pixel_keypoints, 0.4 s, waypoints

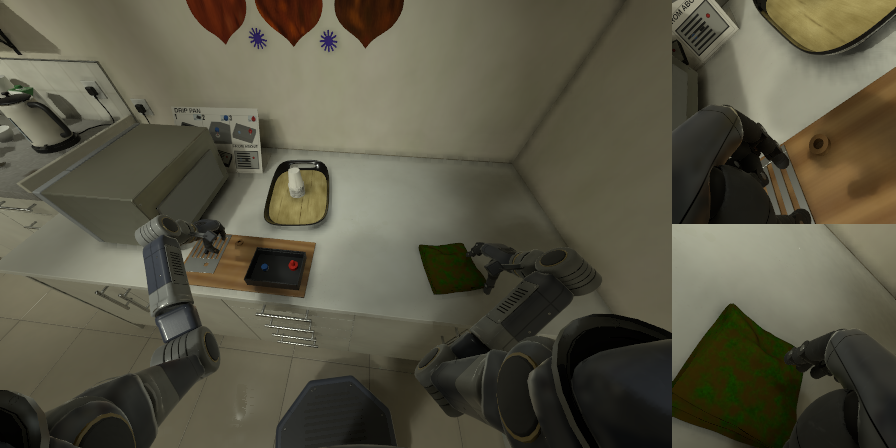R 409 134 643, 0 65 76, 0 -76 65, 96, tips 15 -12 123, 21 104 125, 4 106 125, -13 107 122, -28 104 102. L -401 68 772, 1 64 77, -10 76 -64, 24, tips 15 -20 124, 15 -74 126, 6 -44 74, -10 -40 66, -22 -39 59. Base. Head -6 49. Camera 716, 0 -65 -76

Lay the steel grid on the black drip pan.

R664533500t500500500i500501500m500500500r500500500 L347493531363532531367520522t500500500i500500499m500500500r500500500l500500499 B500500500
